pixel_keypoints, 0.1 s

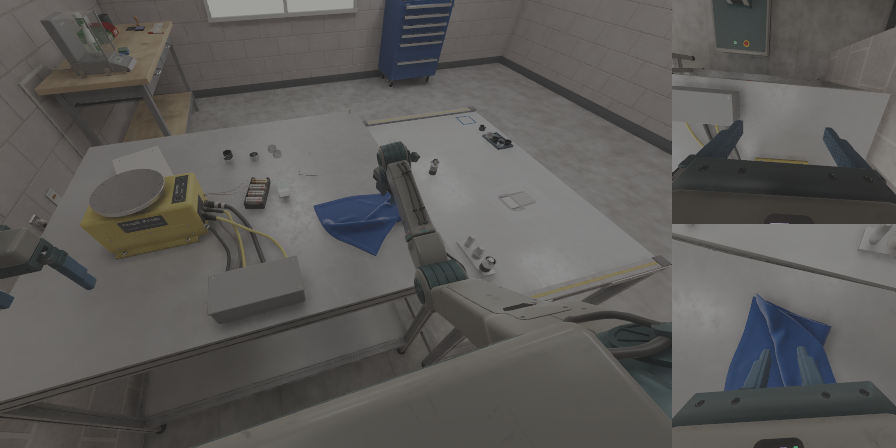R 181 -95 913, 12 43 89, 59 69 -42, 35. L -473 109 433, 0 65 76, -96 21 -18, 110. Camera 1621, 0 -65 -76

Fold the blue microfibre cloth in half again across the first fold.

R554433484545454489556475482 L139534499164613500256583500
